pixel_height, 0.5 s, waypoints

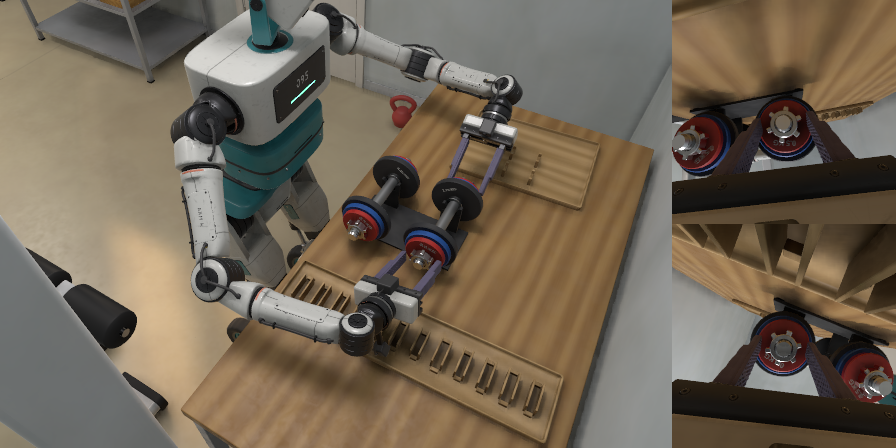R 166 903 661, 54 26 80, -84 23 50, 70. L 305 901 895, -42 53 -74, 85 -4 -52, 70. Base. Camera 988, -1 76 65, 100 1 0

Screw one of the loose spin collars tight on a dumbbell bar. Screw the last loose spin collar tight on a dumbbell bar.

R418262085484500472500 L465184086517500528500 B500500500
